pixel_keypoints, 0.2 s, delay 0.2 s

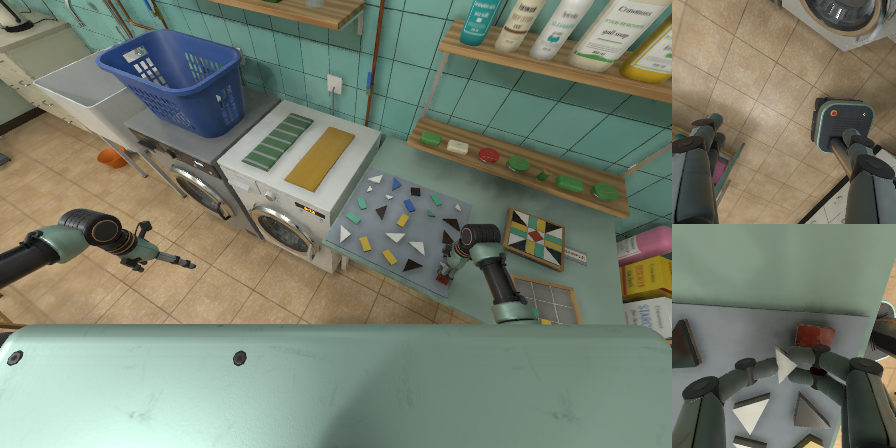R 383 151 801, 0 50 86, -36 81 -47, 8, tips 0 -14 129, 12 12 131, -12 11 131. L -511 124 671, 0 50 87, 100 0 0, 126, tips 0 75 145, 12 -74 147, -12 -74 147. Base. Camera 801, 0 -50 -87

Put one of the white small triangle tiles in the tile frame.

R637552483619567482618574489t500501499i500498499m500499500 L299536500 B500500500
